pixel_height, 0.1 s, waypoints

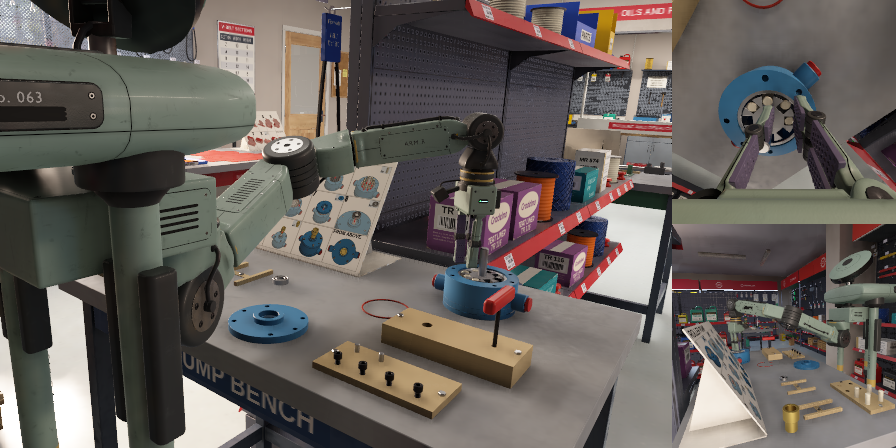R 275 302 999, 0 100 1, -13 -1 99, 24. Base. Camera 399, 1 24 97, 100 -3 0

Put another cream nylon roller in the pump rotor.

R465229151500500500499 B499500500
